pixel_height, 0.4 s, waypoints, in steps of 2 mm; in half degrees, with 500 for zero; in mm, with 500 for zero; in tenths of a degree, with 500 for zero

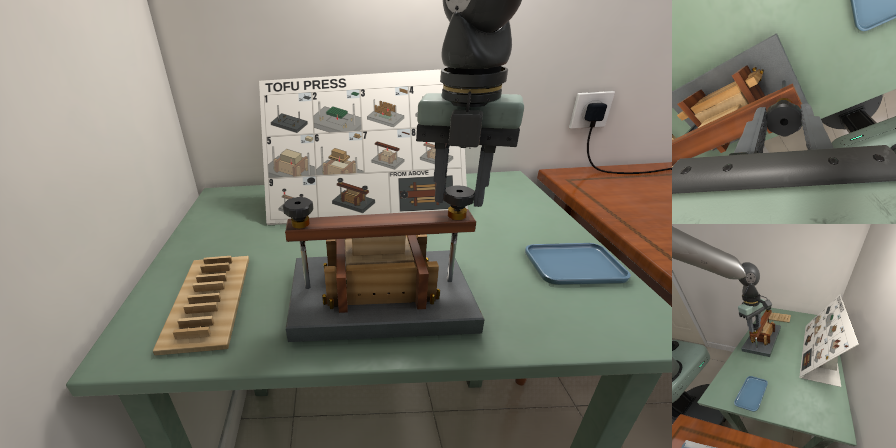R 147 222 446, 0 100 0, 94 0 -35, 37. Base. Camera 1156, -3 50 87, 100 6 0

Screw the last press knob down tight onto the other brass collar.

R458194466500586500490 B500500500
